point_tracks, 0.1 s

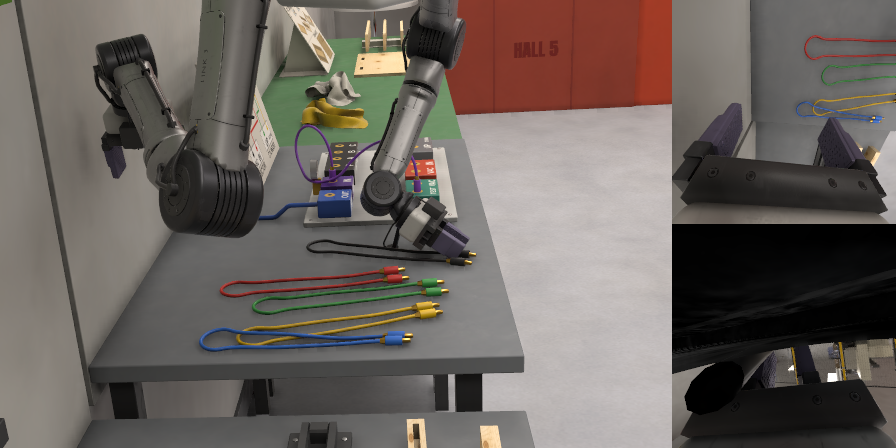R 225 41 1676, 82 57 -10, 35 -35 87, 24. L -288 -91 1401, 8 82 57, 99 0 -15, 94. Base. Camera 665, -6 -93 -35
0: (402.9, 208.7, 1.687)
1: (453.3, 249.7, 1.656)
2: (458.8, 240.8, 1.695)
10: (133.4, 95.3, 1.333)
11: (184.9, 164.5, 1.392)
12: (114.6, 165.0, 1.409)
base: (0.000, 0.000, 0.000)

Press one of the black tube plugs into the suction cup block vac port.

0: (402.9, 209.2, 1.688)
1: (454.8, 247.8, 1.667)
2: (457.4, 243.7, 1.685)
10: (133.1, 95.2, 1.333)
11: (184.6, 164.4, 1.392)
12: (114.3, 164.9, 1.409)
